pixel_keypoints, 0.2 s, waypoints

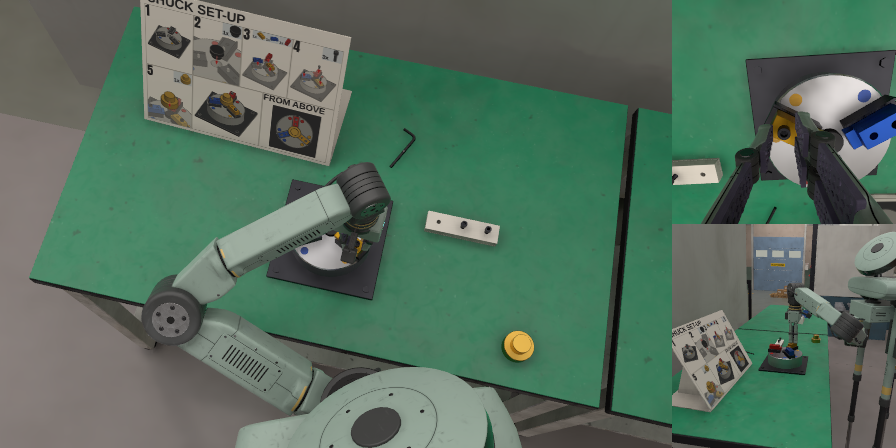R 40 32 1359, -1 34 94, -96 -27 9, 22. Base. Camera 2256, 1 -34 -94

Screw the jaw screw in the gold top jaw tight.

R523491499530520502509526497 B500500500
